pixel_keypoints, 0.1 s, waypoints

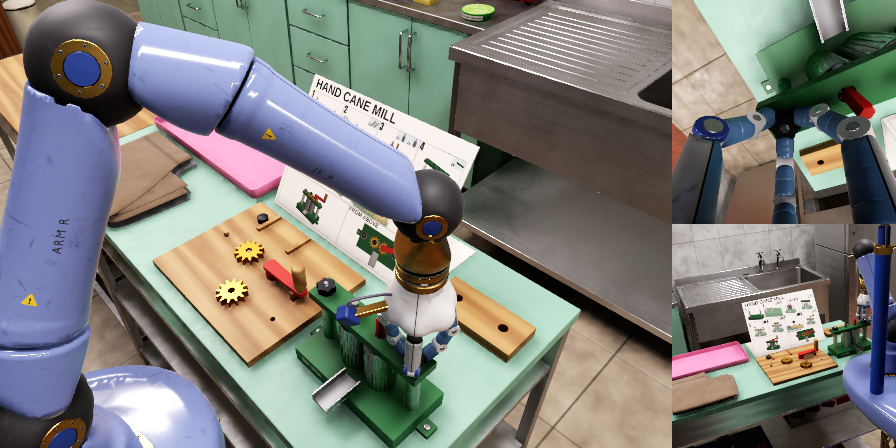R 105 173 696, 5 76 64, 24 -64 73, 18, tips 0 -17 146, 16 8 146, -14 9 146. Base. Camera 720, -5 -76 -64

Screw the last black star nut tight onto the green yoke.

R582601500570698515586688484t500523487i470484478m529482478 B500500499
